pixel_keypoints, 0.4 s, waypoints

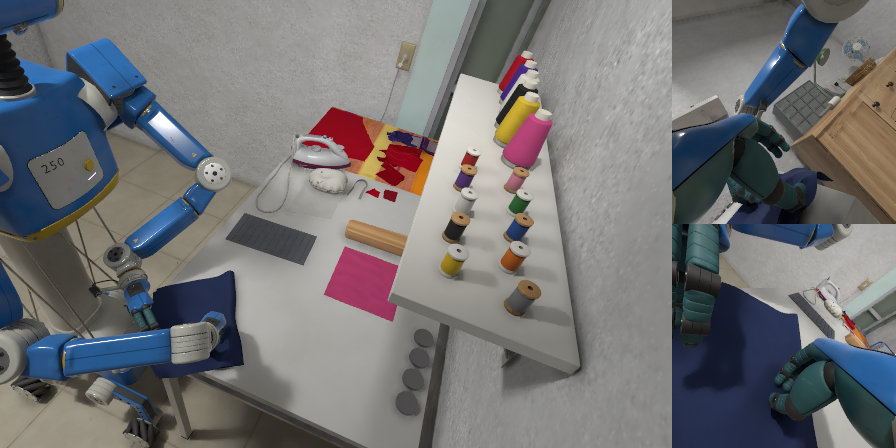R -311 298 942, -17 72 68, 19 -65 73, 13, tips 15 33 123, 21 60 125, 4 62 125. L -445 273 906, 32 94 13, -55 7 83, 51, tips 16 -13 123, 21 -79 125, 4 -80 125. Base. Camera 917, 16 -72 -68

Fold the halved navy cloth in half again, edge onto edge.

R373637501372687498380666504t500498501i500501500m500500499 L298601505314664508319673502t500507499i500500500m500499500 B500500500
